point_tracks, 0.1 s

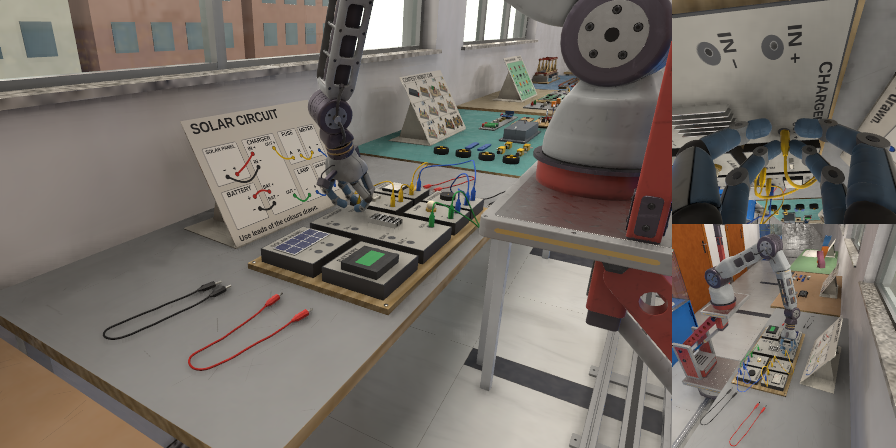R 47 -46 1153, 24 74 63, -80 -23 56, 22, tips 18 -19 131, 18 18 128, -18 12 148, -18 -10 148. Base. Camera 451, -1 -93 -37
0: (343.3, 162.4, 1.077)
1: (361.9, 205.6, 1.141)
2: (347.5, 202.0, 1.164)
3: (0.018, -0.019, 0.131)
4: (0.018, 0.018, 0.128)
5: (-0.018, 0.012, 0.148)
6: (-0.018, -0.010, 0.148)
base: (0.000, 0.000, 0.000)

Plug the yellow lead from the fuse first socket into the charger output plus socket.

0: (343.3, 163.3, 1.078)
1: (361.9, 206.6, 1.142)
2: (347.3, 202.9, 1.165)
3: (0.018, -0.020, 0.130)
4: (0.018, 0.017, 0.128)
5: (-0.018, 0.016, 0.148)
6: (-0.018, -0.018, 0.148)
